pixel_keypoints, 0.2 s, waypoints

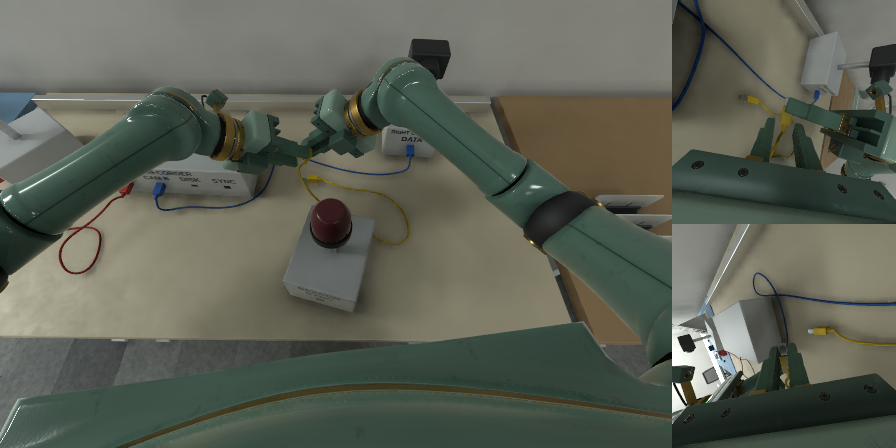R -49 -149 535, -69 17 71, 71 38 60, 12. L -73 -125 513, 68 2 73, 70 -29 -65, 26. Base. Camera 511, 0 -47 -88

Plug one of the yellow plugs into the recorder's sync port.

R519344500470380507478389494 L408378524474392521459408519
